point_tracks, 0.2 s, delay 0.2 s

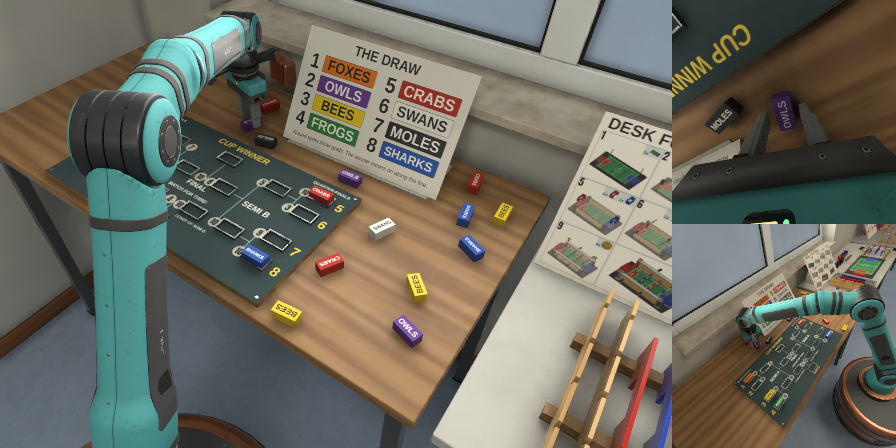R -214 -267 1283, 0 70 71, -62 -55 55, 42. Camera 1556, 0 -70 -71
0: (244.2, 73.6, 1.198)
1: (256.7, 122.6, 1.266)
2: (243.6, 111.8, 1.300)

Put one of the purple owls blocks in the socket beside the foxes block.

0: (244.4, 75.2, 1.201)
1: (256.9, 123.9, 1.269)
2: (243.9, 113.1, 1.303)
